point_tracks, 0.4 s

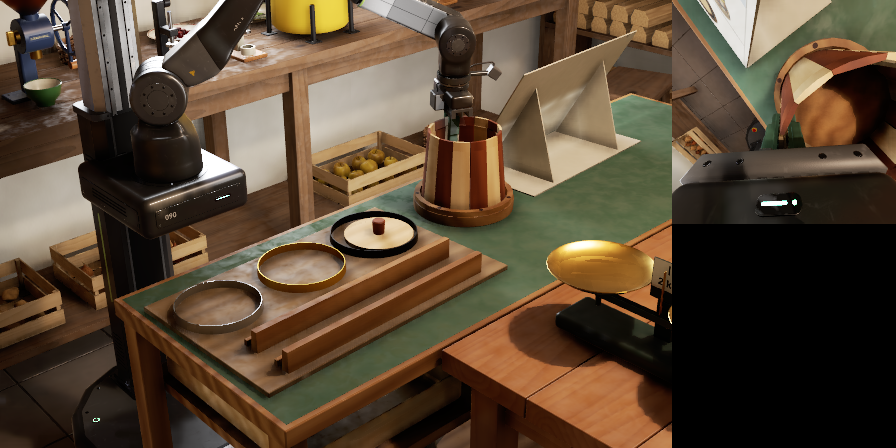R 244 -181 2144, 2 85 52, 27 50 -83, 9. Base. Camera 936, -4 -89 -45
0: (452.2, 85.5, 2.081)
1: (447.3, 134.8, 2.156)
2: (452.2, 140.7, 2.132)
base: (0.000, 0.000, 0.000)

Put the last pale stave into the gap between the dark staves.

0: (452.4, 86.5, 2.082)
1: (446.0, 134.0, 2.164)
2: (453.9, 143.5, 2.125)
